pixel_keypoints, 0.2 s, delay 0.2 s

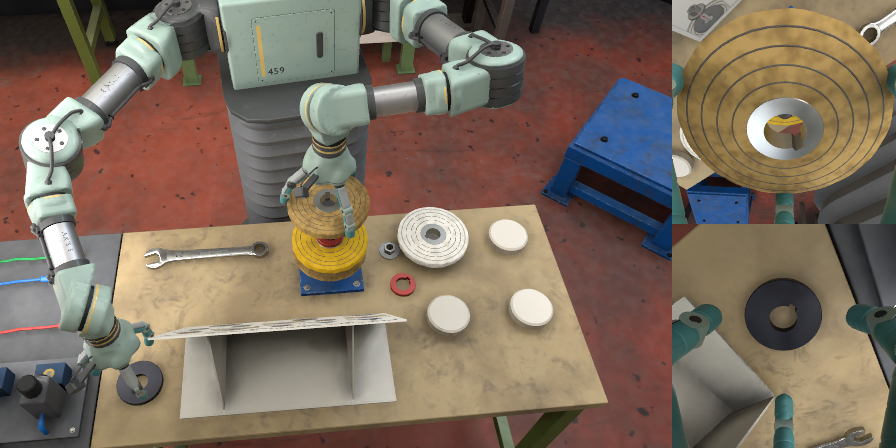R -391 271 1109, 0 59 81, -57 -66 49, 106, tips 0 -61 147, 53 30 147, -53 30 147. L -13 -45 1141, -1 59 81, -100 -4 2, 142, tips 0 86 144, 74 -42 144, -73 -41 145. Base. Camera 1936, 0 -59 -80

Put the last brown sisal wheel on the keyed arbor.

R274672500308755499279673501t500500500i500500500m500500500 L492421531455478529532482528t500469507i466524507m534521507
